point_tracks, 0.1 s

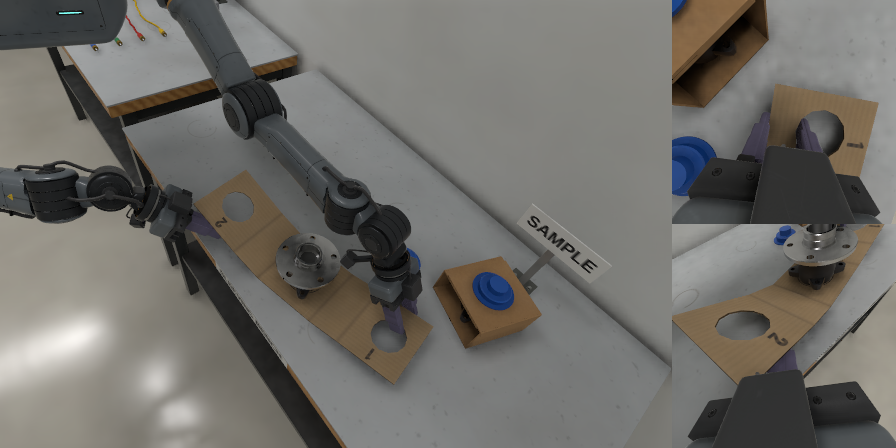R -243 14 816, 74 37 57, 7 79 -61, 0. L 130 180 765, 24 81 54, -62 56 -55, 39. Base. Camera 710, 14 -61 -78
0: (158.8, 206.9, 0.748)
1: (217.1, 225.9, 0.822)
2: (216.0, 233.7, 0.810)
10: (392.0, 270.3, 0.701)
11: (394.0, 327.3, 0.749)
12: (410.2, 306.2, 0.782)
base: (0.000, 0.000, 0.000)

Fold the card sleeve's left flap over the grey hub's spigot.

0: (159.3, 206.5, 0.749)
1: (217.5, 225.5, 0.822)
2: (216.4, 233.4, 0.810)
10: (388.9, 261.0, 0.691)
11: (395.0, 320.0, 0.736)
12: (410.6, 299.9, 0.767)
base: (0.000, 0.000, 0.001)
